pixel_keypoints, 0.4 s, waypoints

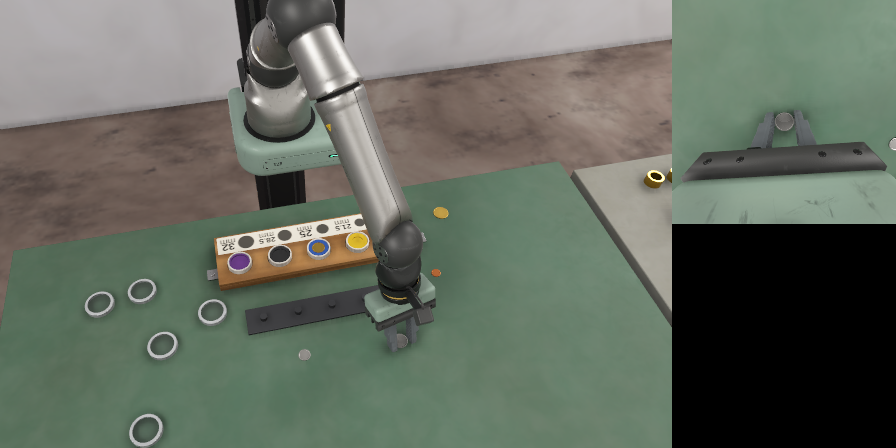R 117 205 1006, 10 79 61, -90 33 -28, 28. Base. Camera 919, 0 -64 -77

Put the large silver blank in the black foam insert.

R555564464568635466549647468 B500500500
